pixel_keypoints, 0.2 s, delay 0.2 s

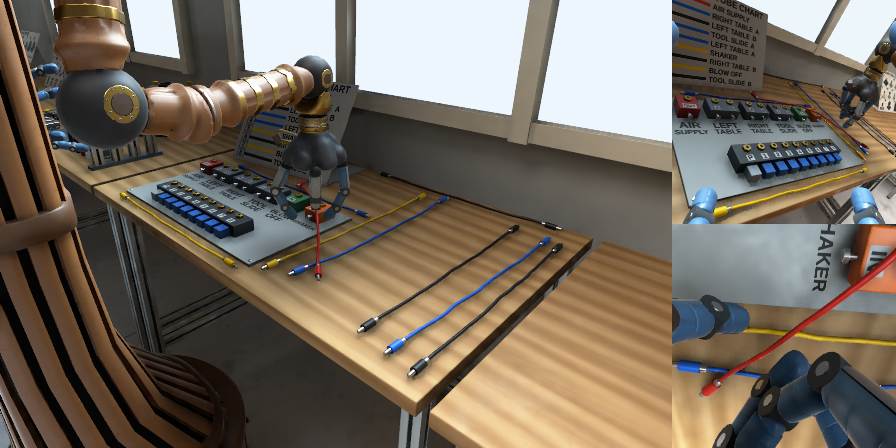R -44 -25 1031, 1 92 40, 100 -4 6, 55, tips 0 -49 177, -26 0 114, 0 25 179, 12 0 157. L -663 -279 1168, 98 -10 17, 4 -71 -70, 195, tips 0 110 179, 110 0 179, 0 -110 179, -110 0 179. Camera 505, 0 -90 -44

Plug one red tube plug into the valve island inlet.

R481420506466501502497499502t500500500i499500501m500500500r502500498 L180335500216269500247384500
